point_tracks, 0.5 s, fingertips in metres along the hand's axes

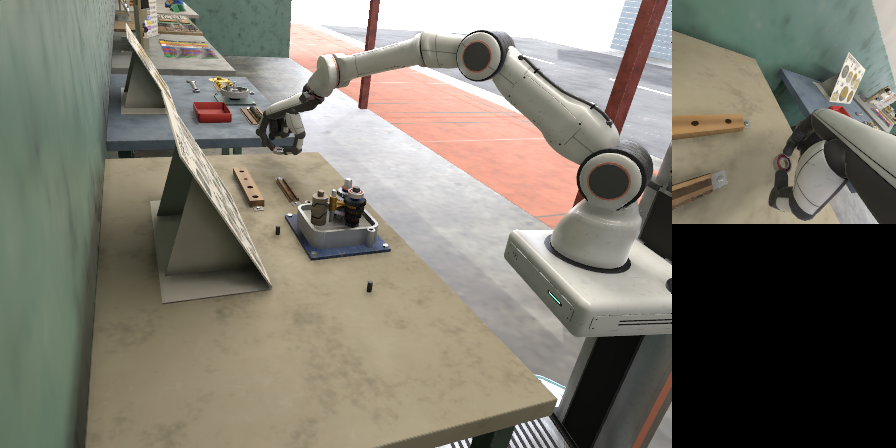R -164 -207 1466, -12 88 46, -88 -31 36, 14, tips 24 42 154, 26 91 156, 9 64 89, -14 61 80, -31 59 72. Base. Camera 534, 9 -89 -45
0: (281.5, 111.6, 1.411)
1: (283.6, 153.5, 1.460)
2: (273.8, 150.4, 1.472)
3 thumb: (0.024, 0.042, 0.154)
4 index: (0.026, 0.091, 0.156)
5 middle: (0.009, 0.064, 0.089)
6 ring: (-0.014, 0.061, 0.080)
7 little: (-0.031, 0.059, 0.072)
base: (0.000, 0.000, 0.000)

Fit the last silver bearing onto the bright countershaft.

0: (297.4, 110.4, 1.312)
1: (298.1, 154.6, 1.364)
2: (291.1, 153.4, 1.368)
3 thumb: (0.026, 0.057, 0.148)
4 index: (0.028, 0.075, 0.149)
6 ring: (-0.014, 0.061, 0.079)
7 little: (-0.030, 0.059, 0.073)
